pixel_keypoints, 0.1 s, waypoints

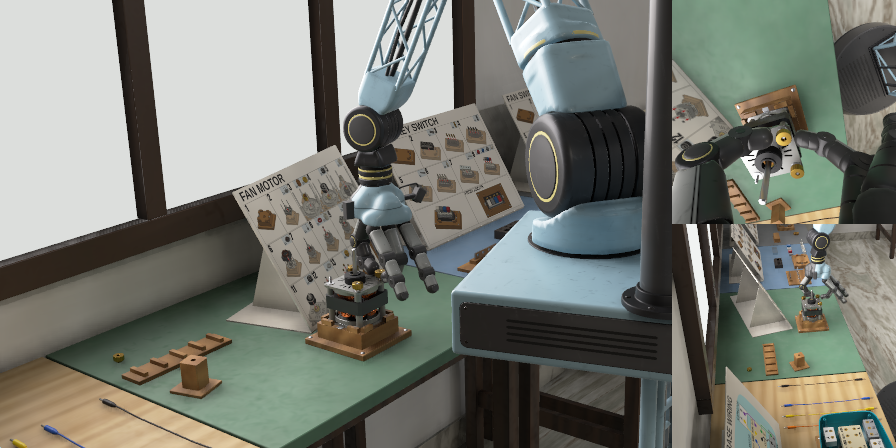R 80 95 1787, 6 96 28, 47 23 -85, 25, tips 0 -26 158, 30 124 157, 0 23 160, -30 124 157. Base. Camera 1524, -6 -96 -29

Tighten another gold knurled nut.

R540482499537571501550583498t500500500i500500501m500500500r500500500
